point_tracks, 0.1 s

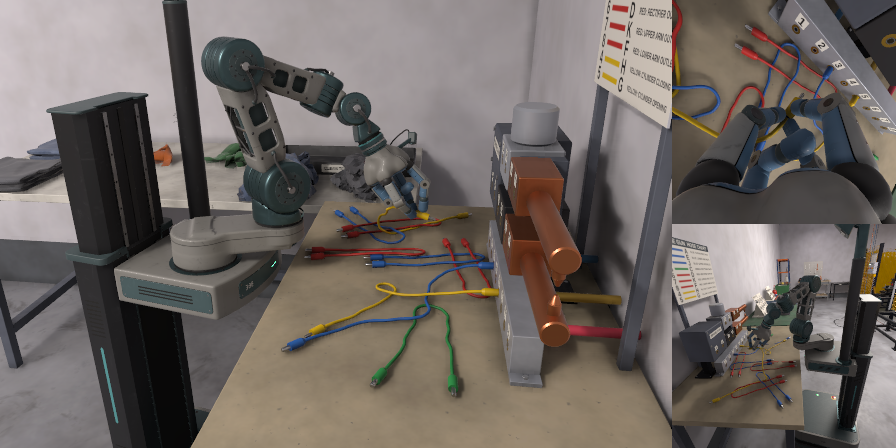R 170 -31 1306, 51 83 21, -25 38 -89, 0, tips 0 -10 160, 25 0 158, 0 10 157, 23 0 98. Base. Camera 601, -2 -93 -38
0: (384.0, 164.0, 1.281)
1: (410.9, 207.8, 1.315)
2: (409.7, 211.0, 1.297)
3: (0.000, -0.010, 0.160)
4: (0.025, 0.000, 0.158)
5: (0.000, 0.010, 0.157)
6: (0.023, 0.000, 0.098)
base: (0.000, 0.000, 0.000)

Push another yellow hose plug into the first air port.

0: (383.0, 167.3, 1.261)
1: (409.9, 211.9, 1.296)
2: (408.8, 215.1, 1.278)
3: (0.000, 0.006, 0.150)
4: (0.020, 0.000, 0.156)
5: (0.000, -0.008, 0.146)
6: (0.023, 0.000, 0.099)
